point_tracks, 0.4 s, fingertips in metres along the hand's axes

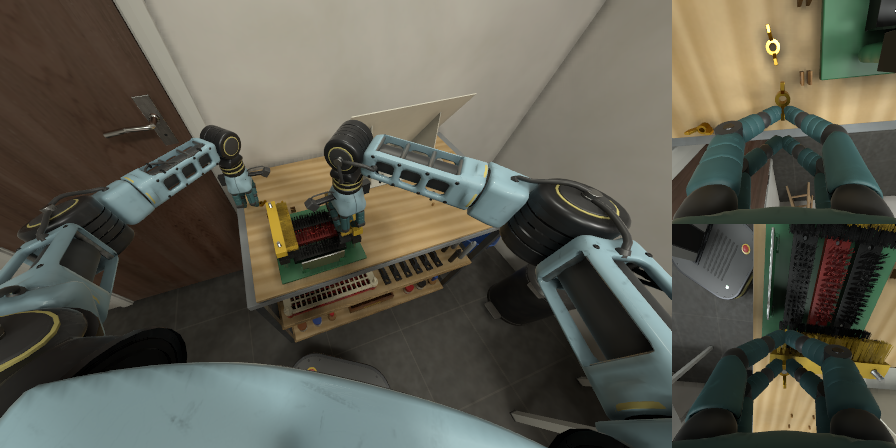R 23 -2 557, 1 57 82, -44 -73 52, 0, tips 19 -4 130, 19 7 130, -19 7 131, -19 -7 131. L -275 -67 716, 0 58 81, 22 79 -57, 0, tips 19 6 131, 19 -9 131, -19 -7 129, -19 4 129. Base. Head 11 54. Camera 611, 0 -58 -81
0: (346.0, 188.4, 0.458)
1: (346.3, 225.2, 0.551)
2: (342.5, 219.3, 0.562)
3 thumb: (0.019, -0.004, 0.130)
4 index: (0.019, 0.007, 0.130)
5 middle: (-0.019, 0.007, 0.131)
6 ring: (-0.019, -0.007, 0.131)
10: (235.3, 173.3, 0.618)
11: (249.1, 204.2, 0.710)
12: (249.0, 199.6, 0.721)
13 thumb: (0.019, 0.006, 0.131)
14 index: (0.019, -0.009, 0.131)
15 middle: (-0.019, -0.007, 0.129)
16 ring: (-0.019, 0.004, 0.129)
base: (0.000, 0.000, 0.000)
head: (0.199, 0.949)

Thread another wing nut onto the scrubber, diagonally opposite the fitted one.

0: (346.6, 188.2, 0.458)
1: (346.8, 225.0, 0.552)
2: (343.1, 219.1, 0.562)
3 thumb: (0.019, 0.005, 0.126)
4 index: (0.019, -0.007, 0.123)
5 middle: (-0.019, -0.009, 0.123)
6 ring: (-0.019, 0.009, 0.123)
10: (230.5, 159.8, 0.573)
11: (246.1, 194.6, 0.665)
12: (245.5, 190.0, 0.676)
13 thumb: (0.019, -0.005, 0.126)
14 index: (0.019, 0.008, 0.123)
15 middle: (-0.019, 0.005, 0.123)
16 ring: (-0.019, -0.007, 0.123)
base: (0.000, 0.000, -0.001)
head: (0.196, 0.949)
